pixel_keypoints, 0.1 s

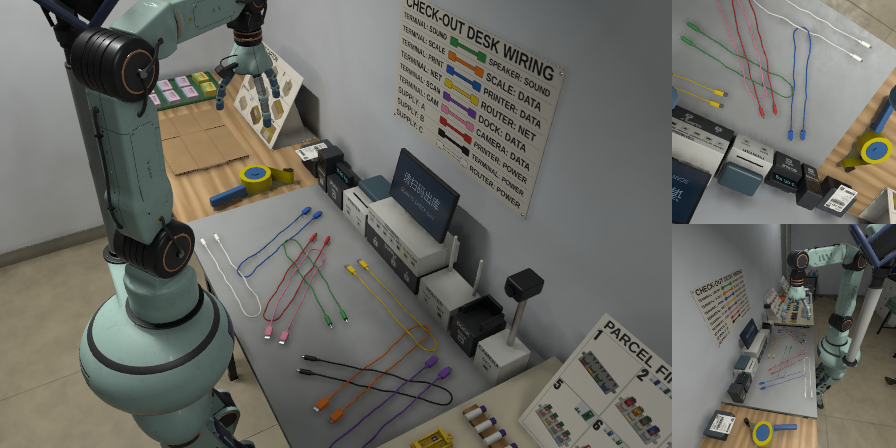R -186 -269 1268, -1 77 64, -45 -57 69, 142, tips 0 -79 147, 68 39 147, -68 39 147. Base. Camera 1112, 0 -77 -63

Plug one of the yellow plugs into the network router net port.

R427272516439367521420324510t500511499i490494499m510494499 B500500500
